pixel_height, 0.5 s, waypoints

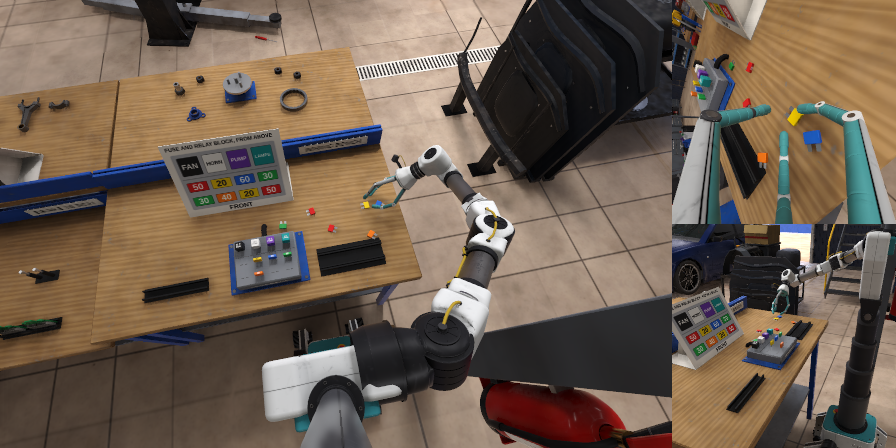R 130 1086 592, -72 68 -15, 67 73 13, 46, tips 0 -29 199, 26 15 200, -26 15 200. Base. Camera 1137, -1 91 41, 100 1 0

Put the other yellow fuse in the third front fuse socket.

R365203019499499506501t500501500i498499500m502499500 B500500500
